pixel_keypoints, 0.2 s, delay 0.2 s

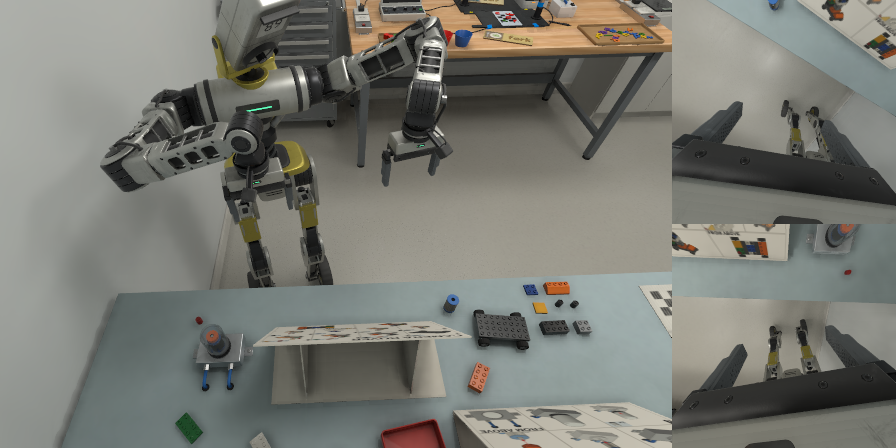R -163 -33 833, 1 63 77, -95 24 -18, 110. L 174 -117 887, 1 63 77, -95 24 -18, 110. Base. Camera 958, -1 -63 -77

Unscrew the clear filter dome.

R413433501450500472397481530 L579364500 B500500500
